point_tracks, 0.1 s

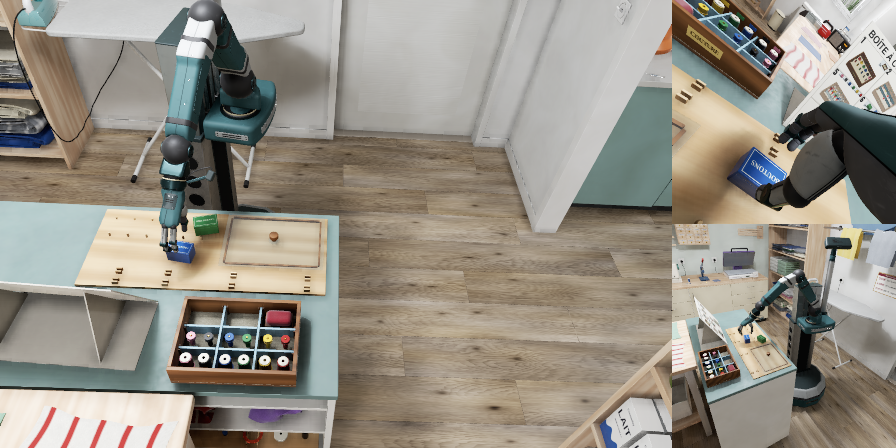R -418 37 1358, -6 69 72, -18 70 -69, 59, tips 15 10 124, 21 84 125, 4 84 125. Base. Camera 1133, 6 -68 -73
0: (170.1, 204.5, 1.271)
1: (183.7, 226.4, 1.385)
2: (172.1, 247.8, 1.331)
3: (0.015, 0.010, 0.124)
4: (0.021, 0.084, 0.125)
5: (0.004, 0.084, 0.125)
base: (0.000, 0.000, 0.000)

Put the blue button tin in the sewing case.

0: (170.1, 205.2, 1.274)
1: (183.7, 226.9, 1.388)
2: (172.1, 248.3, 1.333)
